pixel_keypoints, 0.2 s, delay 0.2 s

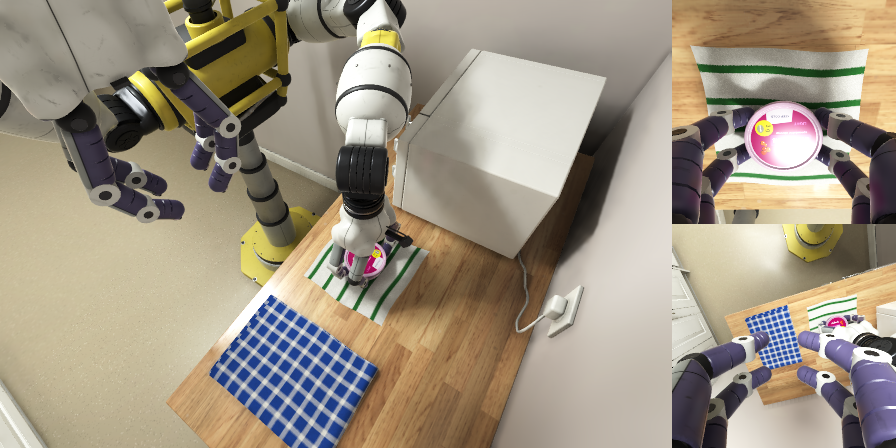R -205 -60 439, 9 57 82, 77 -56 31, 40, tips 29 -33 235, 29 33 234, -29 33 234, -29 -33 234. L 78 95 860, 9 57 82, -59 69 -42, 84, tips 30 56 234, 29 -54 234, -29 -55 234, -29 54 234. Camera 797, -9 -57 -82

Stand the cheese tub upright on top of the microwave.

R295317500326451498369415502t500500500i500500500m500500500r500500500 L528504469519562475538525470t500493499i500510498m500511499r500489498
